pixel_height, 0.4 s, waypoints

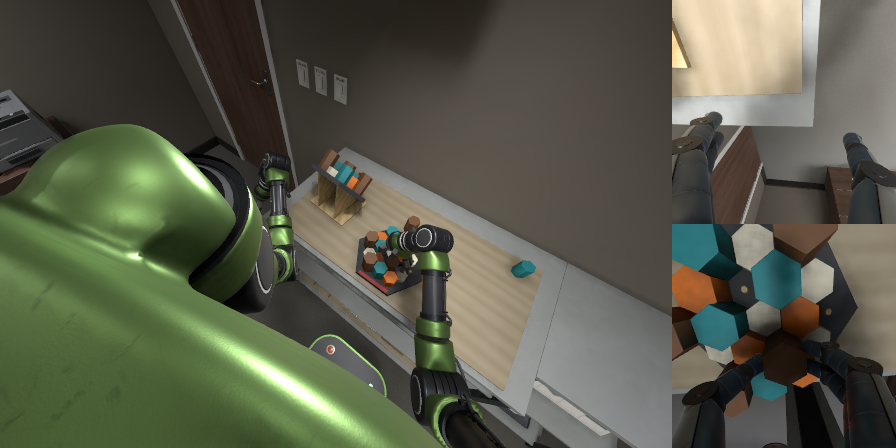R 200 748 327, 1 100 -2, 78 -2 -62, 38, tips 0 -27 144, 12 28 147, -12 28 146. L -264 762 593, -5 97 23, -75 11 -66, 126, tips 0 75 145, 12 -74 147, -12 -74 147. Base. Camera 850, 0 84 54, 100 0 0

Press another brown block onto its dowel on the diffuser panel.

R393260108500500500488t500500500 L272203087500500500500 B500500500
